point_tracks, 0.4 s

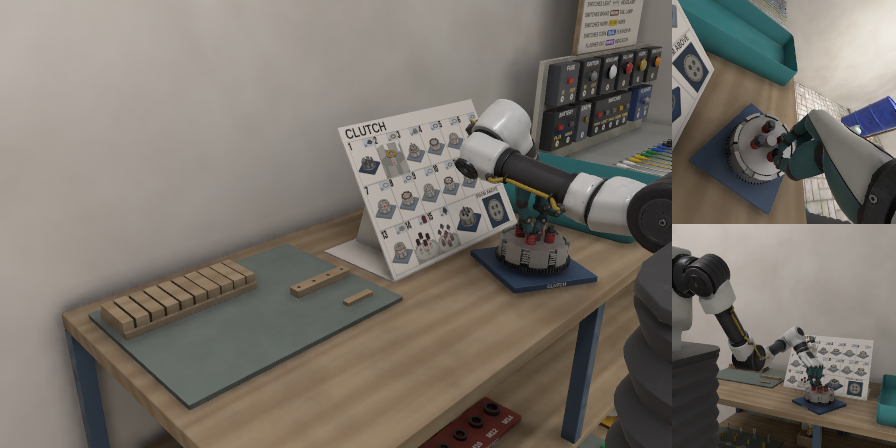R 362 2 1097, 0 92 38, 93 -15 34, 1, tips 14 35 124, 16 57 125, 7 45 63, -10 43 56, -22 41 51. Base. Camera 512, -1 -93 -37
0: (541.2, 161.0, 1.052)
1: (528.2, 225.1, 1.094)
2: (537.5, 223.5, 1.101)
3: (0.014, 0.035, 0.124)
4: (0.016, 0.057, 0.125)
5: (0.007, 0.045, 0.063)
6: (-0.010, 0.043, 0.056)
7: (-0.022, 0.041, 0.051)
base: (0.000, 0.000, 0.000)

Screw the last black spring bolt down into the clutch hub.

0: (541.4, 160.7, 1.053)
1: (528.8, 224.9, 1.094)
2: (537.9, 223.5, 1.100)
3: (0.016, 0.048, 0.120)
4: (0.018, 0.044, 0.120)
7: (-0.021, 0.041, 0.051)
